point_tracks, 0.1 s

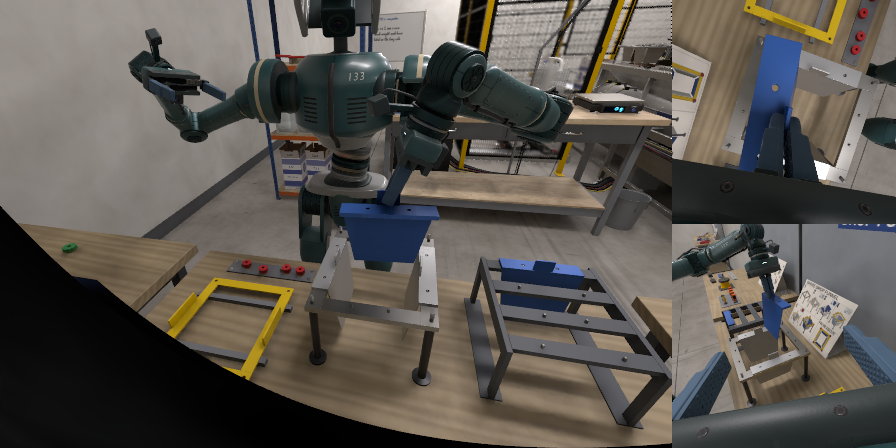R -303 -282 667, 78 48 -41, -58 30 -76, 110. L 93 -48 528, -34 78 53, 13 -52 85, 4. Base. Camera 613, -4 -86 -52
0: (165.9, 77.9, 0.716)
1: (221.8, 94.4, 0.716)
2: (166.3, 93.1, 0.617)
10: (423.0, 130.1, 0.465)
11: (388.5, 192.3, 0.538)
12: (388.8, 198.4, 0.518)
base: (0.000, 0.000, 0.000)

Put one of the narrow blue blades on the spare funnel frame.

0: (165.9, 77.9, 0.716)
1: (221.8, 94.3, 0.716)
2: (166.3, 93.0, 0.618)
10: (410.8, 145.0, 0.479)
11: (379.5, 203.3, 0.553)
12: (378.4, 208.5, 0.537)
